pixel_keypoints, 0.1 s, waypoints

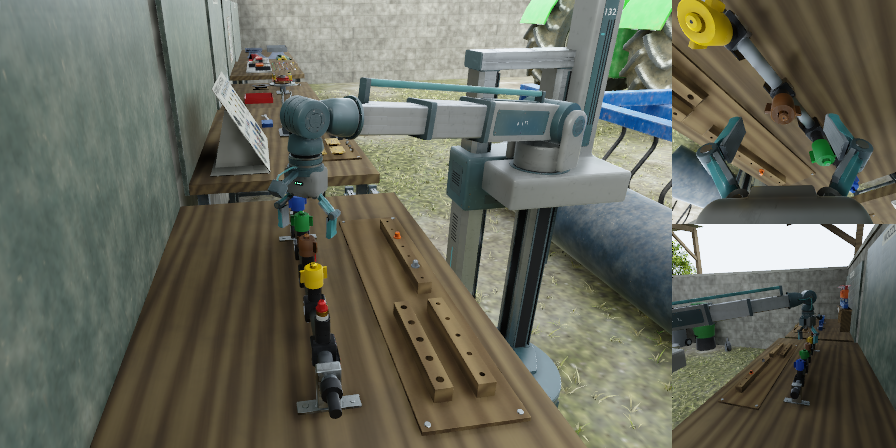R -58 14 948, -1 91 41, -89 -19 41, 96. Camera 568, -1 -91 -41

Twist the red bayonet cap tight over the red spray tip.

R497399573502491589454458550
